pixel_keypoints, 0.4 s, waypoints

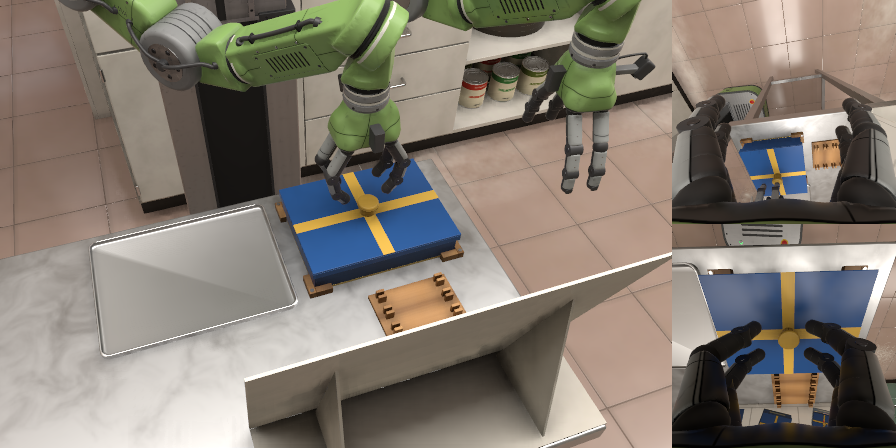R 37 -61 929, -1 66 75, 94 -24 22, 48, tips 19 -32 146, 18 32 147, -18 32 146, -18 -32 146. L 317 -110 902, -1 66 75, 16 74 -66, 126, tips 19 73 147, 18 -74 146, -18 -74 146, -18 74 146. Base. Camera 1630, 1 -67 -75

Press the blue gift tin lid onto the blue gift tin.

R473342444440456445508432453t500484500i500516500m500515500r500485500 L746277500i500500500m500500500r500500500 B500500500
